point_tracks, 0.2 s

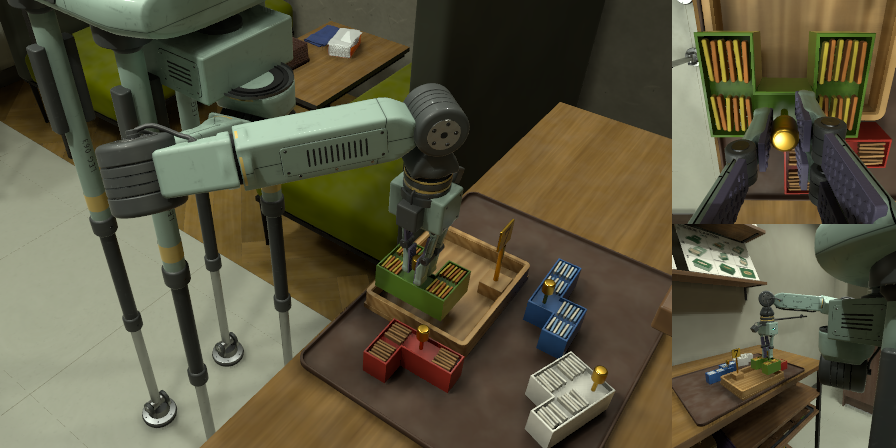R 119 59 966, 0 76 65, 78 41 -47, 15. Base. Camera 1653, 0 -76 -65
0: (424.1, 199.1, 0.888)
1: (406.4, 258.0, 0.975)
2: (426.8, 268.5, 0.958)
base: (0.000, 0.000, 0.000)

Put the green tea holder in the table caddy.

0: (424.0, 199.6, 0.889)
1: (410.5, 260.6, 0.972)
2: (422.3, 266.7, 0.962)
